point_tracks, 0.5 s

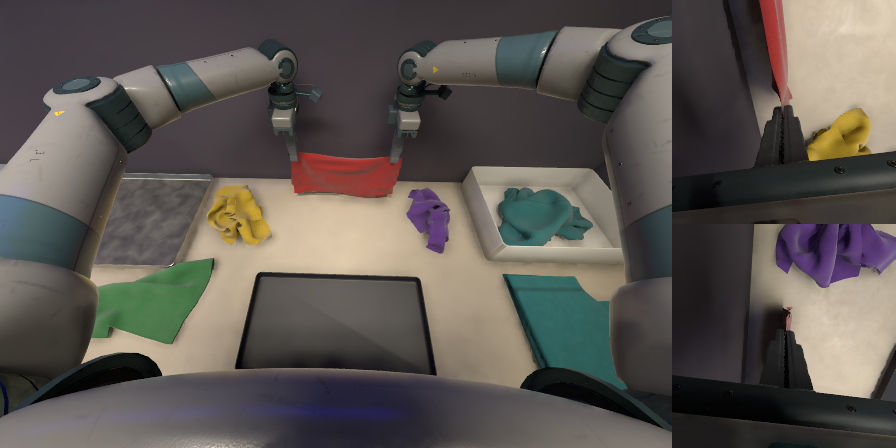R 178 -202 734, 0 56 83, -3 83 -56, 2. L -129 -210 741, 0 56 83, -4 83 -56, 2. Base. Camera 681, 0 -56 -83
0: (402.4, 121.1, 0.635)
1: (392.8, 154.5, 0.740)
2: (393.6, 159.4, 0.728)
10: (286.9, 119.2, 0.642)
11: (292.8, 157.4, 0.735)
12: (293.8, 152.6, 0.748)
base: (0.000, 0.000, 0.000)

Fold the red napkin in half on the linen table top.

0: (402.9, 133.3, 0.625)
1: (393.2, 163.5, 0.734)
2: (393.9, 168.9, 0.723)
10: (285.4, 131.4, 0.632)
11: (291.9, 166.8, 0.730)
12: (292.7, 161.8, 0.740)
